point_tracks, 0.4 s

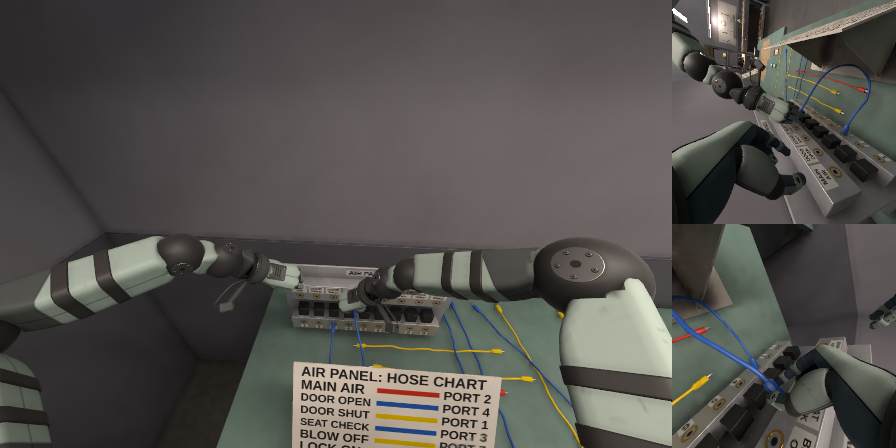R 51 246 633, 19 57 80, -98 10 16, 3, tips 11 27 105, 14 48 106, 5 38 53, -9 36 47. L -112 158 573, 5 42 91, -99 -6 8, 16, tips 12 -19 104, 13 -60 106, 5 -36 62, -9 -34 55. Base. Camera 1593, 0 -82 -58
0: (346.9, 297.3, 0.537)
1: (357.1, 309.9, 0.631)
2: (349.1, 310.2, 0.635)
3: (0.011, 0.027, 0.105)
4: (0.014, 0.048, 0.106)
5: (0.005, 0.038, 0.053)
6: (-0.009, 0.036, 0.047)
10: (278.0, 274.8, 0.465)
11: (284.3, 284.0, 0.575)
12: (298.2, 285.1, 0.572)
13: (0.012, -0.019, 0.104)
14: (0.013, -0.060, 0.106)
15: (0.005, -0.036, 0.062)
16: (-0.009, -0.034, 0.055)
base: (0.000, 0.000, 0.000)

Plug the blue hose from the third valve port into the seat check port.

0: (341.6, 297.0, 0.537)
1: (352.0, 309.6, 0.632)
2: (345.0, 309.9, 0.635)
3: (0.014, 0.044, 0.099)
4: (0.016, 0.031, 0.099)
10: (278.1, 274.8, 0.465)
11: (284.4, 284.0, 0.575)
12: (298.2, 285.1, 0.572)
13: (0.012, -0.020, 0.104)
15: (0.005, -0.037, 0.062)
